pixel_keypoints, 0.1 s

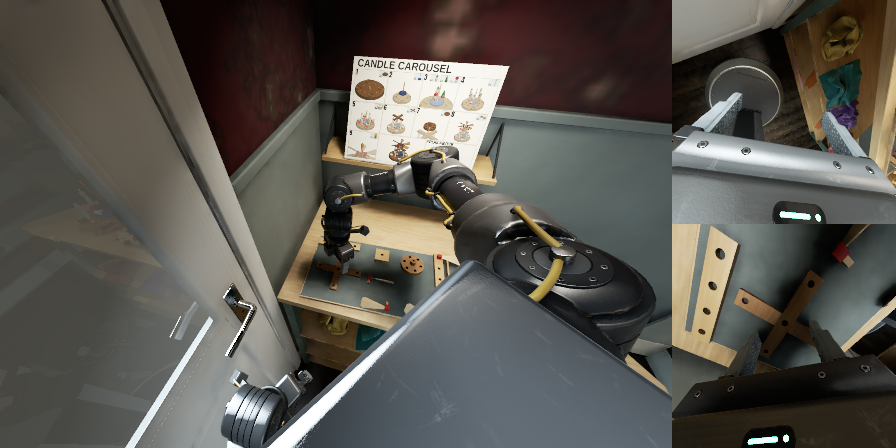R 8 128 819, 0 69 73, 50 63 -59, 68. L -110 406 562, 9 49 87, 72 -64 28, 110. Base. Head -38 47. Camera 747, 0 -69 -73

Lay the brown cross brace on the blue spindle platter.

R502529523 L436770500 B500500500
